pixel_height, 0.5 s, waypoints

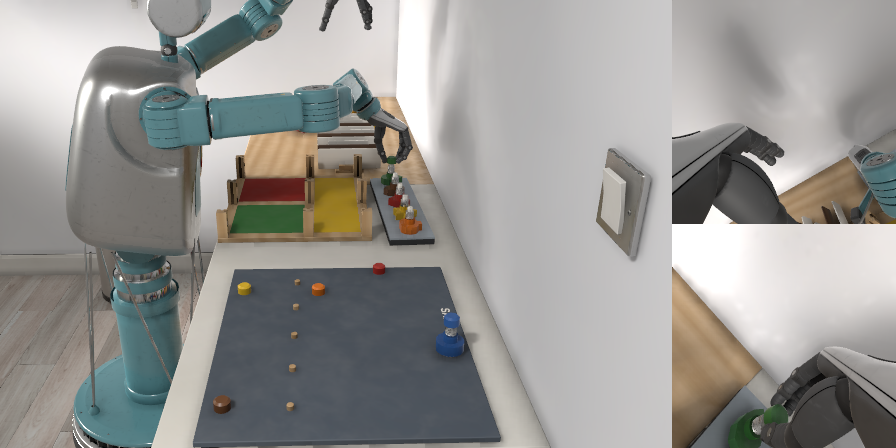R 146 562 1681, 4 100 -3, 99 -4 11, 18, tips 15 28 125, 21 61 126, 5 62 125. L 24 238 1756, 0 100 0, -97 0 -25, 96, tips 15 12 123, 21 -106 124, 4 -106 125. Base. Camera 652, 0 41 91, 100 0 0

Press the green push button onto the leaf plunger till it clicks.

R391155093500500500485t501505499i500497499m500499500 L345025413 B500500500
